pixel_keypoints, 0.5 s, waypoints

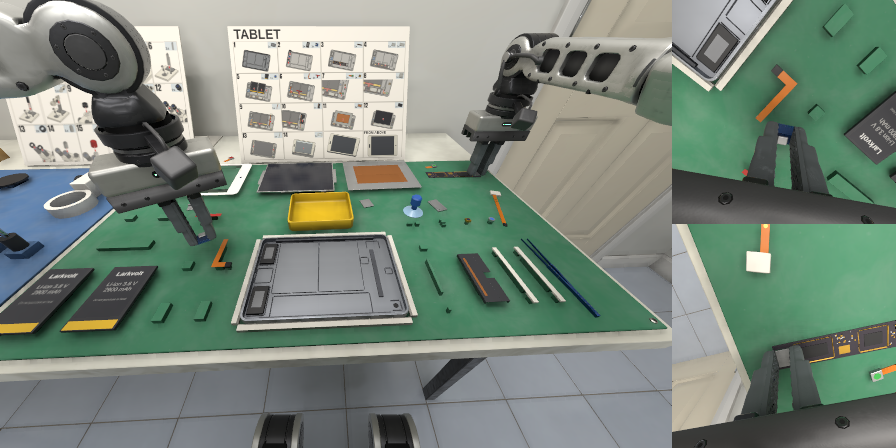R 326 -127 517, 0 75 66, -100 2 -2, 13. L -195 12 322, 0 75 66, -85 35 -40, 14. Base. Head 0 41. Camera 260, 0 -75 -66

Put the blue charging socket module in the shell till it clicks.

R665334502644418501633418502 L366415399395550410408526439 B500500500
